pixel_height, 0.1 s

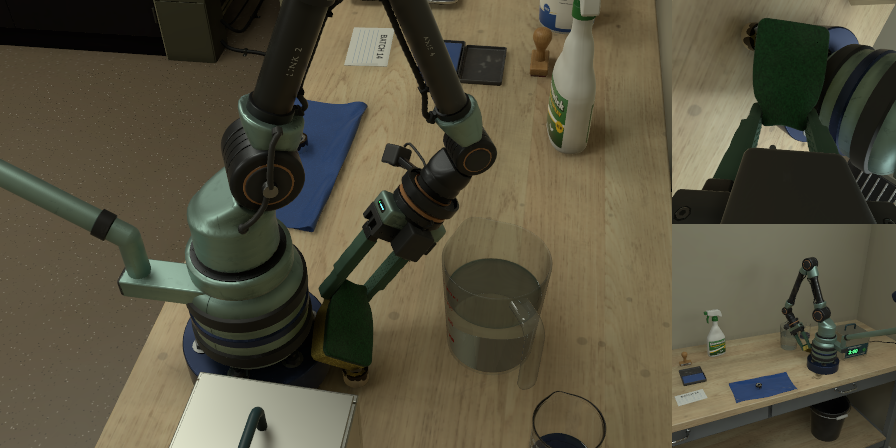R -39 747 673, -61 78 -15, -75 -63 -20, 39. Camera 825, -5 69 73, 100 7 0

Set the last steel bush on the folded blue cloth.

R345294074501497501497
